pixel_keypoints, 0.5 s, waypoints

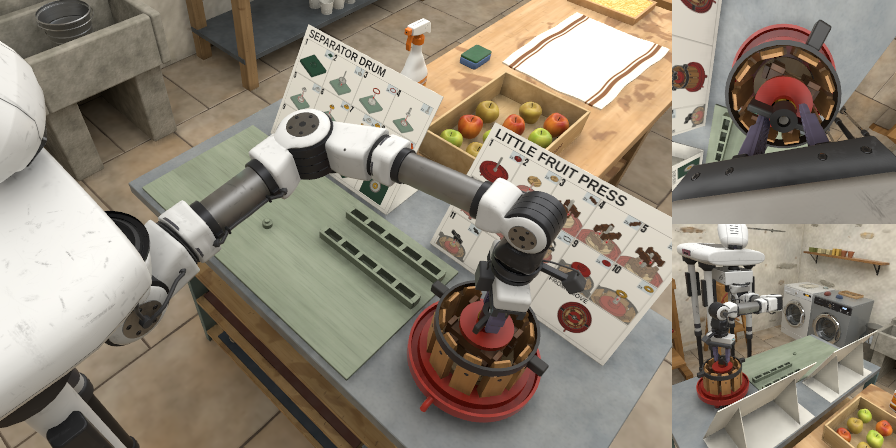R 254 145 857, -2 66 75, -14 75 -65, 42. Base. Camera 931, 2 -66 -75

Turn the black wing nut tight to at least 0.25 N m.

R677556483654584500659664468 B500500500
